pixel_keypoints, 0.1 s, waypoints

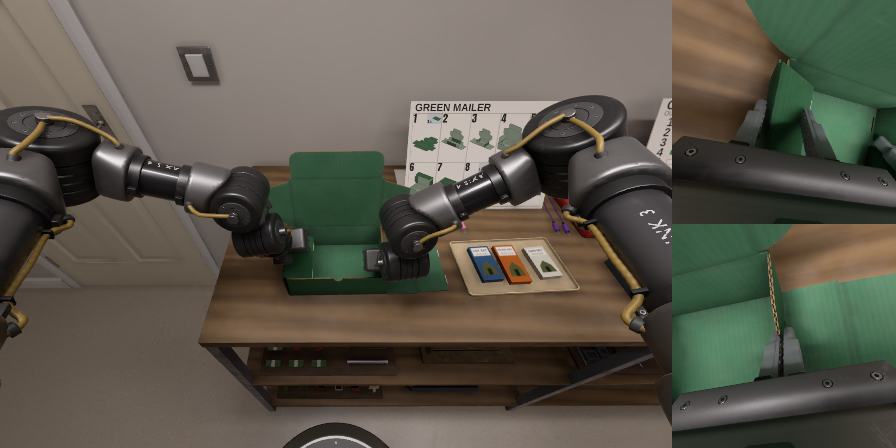R 113 86 716, -3 11 99, 100 -4 4, 2. L -100 58 699, 15 19 97, 98 -14 -13, 43. Base. Head 0 49. Camera 627, 0 -66 -75

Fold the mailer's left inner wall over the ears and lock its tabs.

R555554504541551504546552503 L445527516471536519442538510 B500500500 E503500
